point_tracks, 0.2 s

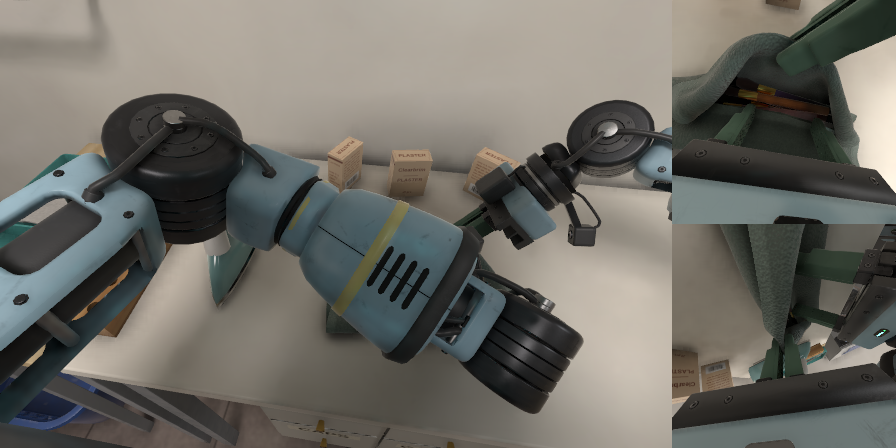R 156 27 456, -66 56 50, -14 56 -82, 5. L 158 104 470, 7 2 100, 99 8 -7, 78. Base. Head 9 49. Camera 1280, 0 -66 -75
0: (528.5, 190.3, 0.396)
1: (445.1, 237.1, 0.466)
2: (447.5, 247.7, 0.446)
10: (474.6, 317.3, 0.350)
11: (479.5, 298.4, 0.466)
12: (410.4, 292.2, 0.473)
base: (0.000, 0.000, 0.000)
head: (0.152, 0.849)

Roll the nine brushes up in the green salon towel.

0: (528.7, 190.2, 0.396)
1: (445.3, 237.4, 0.466)
2: (447.6, 247.4, 0.446)
10: (474.4, 317.3, 0.350)
11: (479.5, 298.4, 0.466)
12: (410.4, 292.1, 0.473)
head: (0.154, 0.849)
